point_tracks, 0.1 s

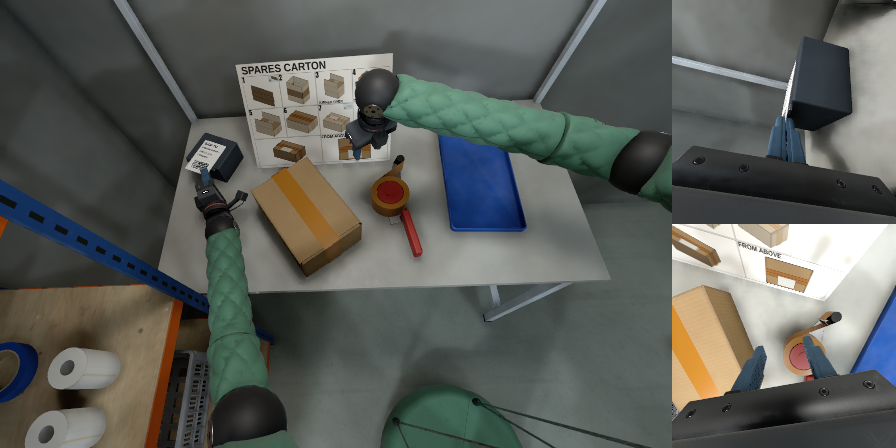R 79 -188 823, 0 29 96, 87 -48 15, 52. L -383 -148 956, -39 -82 42, 6 43 90, 0. Base. Camera 845, -6 -44 -90
0: (371.6, 120.2, 0.708)
1: (354.1, 154.8, 0.818)
2: (378.4, 142.2, 0.829)
10: (214.0, 205.4, 0.906)
11: (205.8, 174.6, 0.965)
12: (203.0, 170.7, 0.947)
base: (0.000, 0.000, 0.000)

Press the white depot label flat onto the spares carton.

0: (357.0, 102.9, 0.719)
1: (343.4, 142.7, 0.825)
2: (366.9, 129.8, 0.837)
10: (213.9, 205.6, 0.906)
11: (205.9, 175.0, 0.966)
12: (203.0, 171.1, 0.948)
